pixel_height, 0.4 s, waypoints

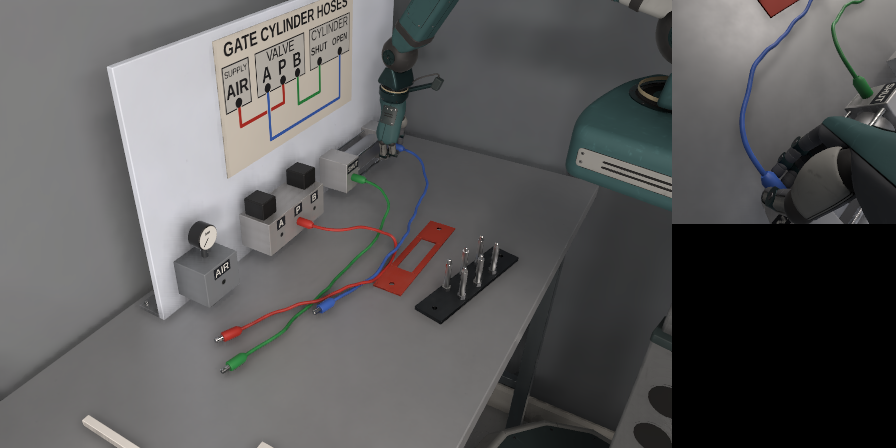R 142 646 1308, 21 77 60, -42 63 -66, 12, tips 18 35 123, 21 62 125, 5 61 123. Base. Camera 713, 0 55 83, 100 0 0

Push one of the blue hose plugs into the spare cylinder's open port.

R399140087501501500524t498487501i500509501m499514502 B500500500
